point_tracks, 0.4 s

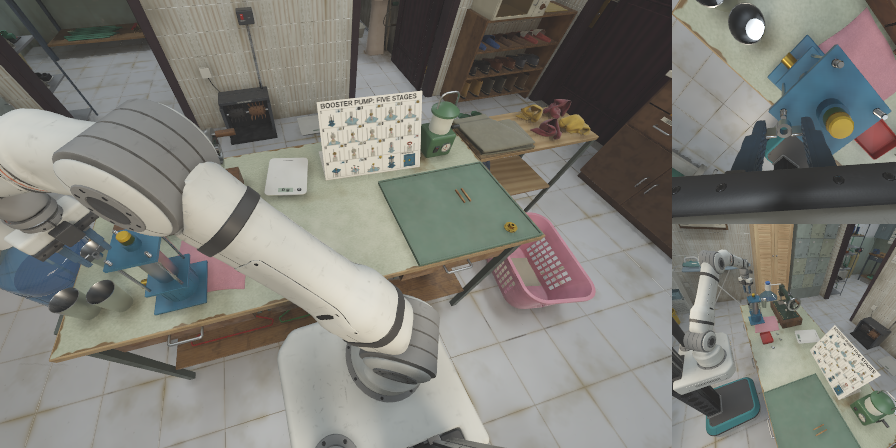R -514 62 561, 0 58 81, 43 -73 53, 35. Base. Camera 802, 0 -59 -81
0: (42.3, 218.3, 0.464)
1: (81.0, 262.6, 0.547)
2: (104.5, 242.2, 0.576)
base: (0.000, 0.000, 0.000)

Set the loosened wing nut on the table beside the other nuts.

0: (56.3, 203.3, 0.449)
1: (101.8, 244.6, 0.541)
2: (110.4, 237.2, 0.551)
